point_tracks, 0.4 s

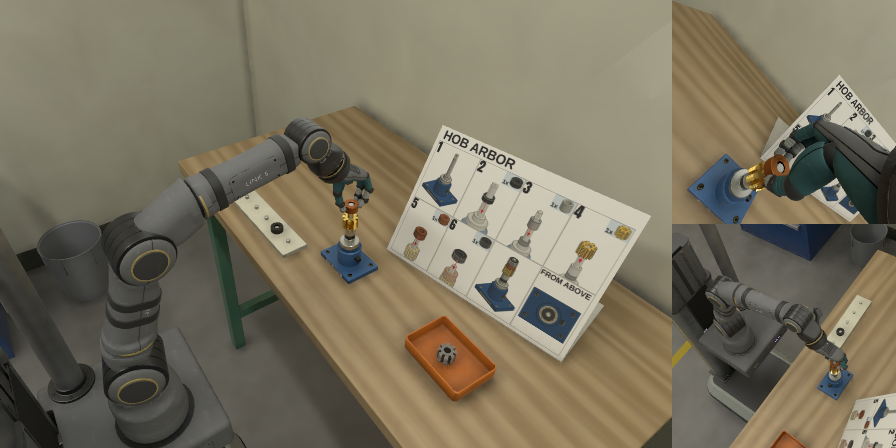R 30 -40 999, -1 76 65, 82 -36 44, 23, tips 13 21 104, 20 56 105, 5 57 105. Base. Camera 781, 1 -76 -65
0: (351.9, 152.2, 0.921)
1: (341.2, 206.8, 0.989)
2: (358.5, 199.4, 1.008)
3: (0.013, 0.021, 0.104)
4: (0.020, 0.056, 0.105)
5: (0.005, 0.057, 0.105)
base: (0.000, 0.000, 0.000)

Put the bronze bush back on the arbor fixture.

0: (352.1, 156.9, 0.927)
1: (344.3, 209.6, 0.998)
2: (355.8, 204.7, 1.011)
3: (0.014, 0.031, 0.101)
4: (0.019, 0.051, 0.104)
5: (0.005, 0.051, 0.103)
